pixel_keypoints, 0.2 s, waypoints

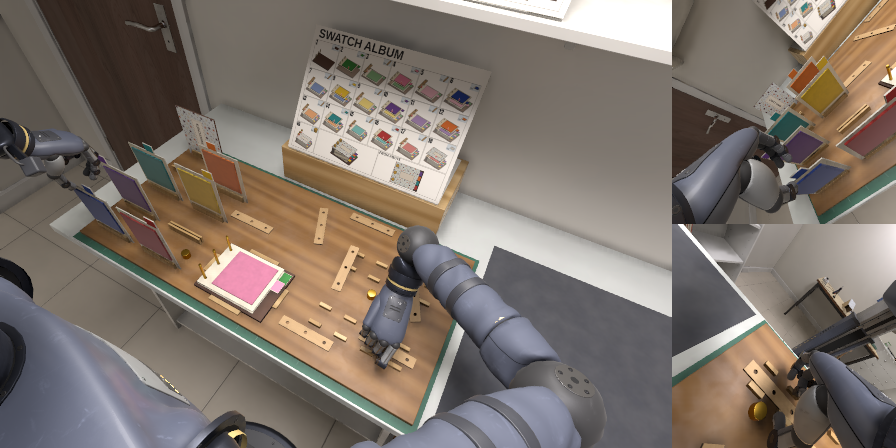R 95 238 751, -15 61 78, -34 71 -62, 30, tips 16 16 107, 16 78 108, 6 43 75, -10 40 66, -21 39 60. L -523 -93 772, -20 56 81, -51 65 -57, 26, tips 15 -26 124, 24 -68 126, 6 -67 125, -10 -40 66, -22 -39 60. Base. Camera 748, 3 -65 -76

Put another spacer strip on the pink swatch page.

R563639501549662498544692503t499500500i500500500m500500500r500500500l500500500 L219366502234442503253421502t500500500i500500500r500500500l501500499 B500500500
